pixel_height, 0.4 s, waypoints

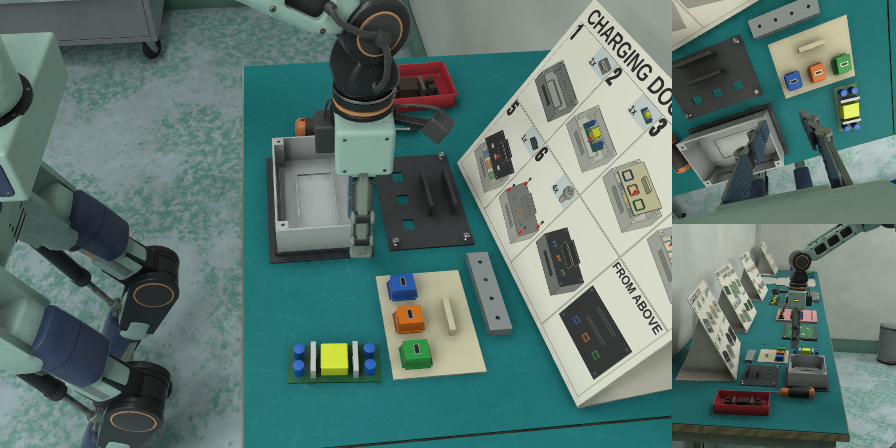R 29 592 544, 1 100 -1, 4 -1 -100, 55. Base. Camera 687, 0 74 68, 100 0 0

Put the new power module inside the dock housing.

R328327084500504501501 B500500500
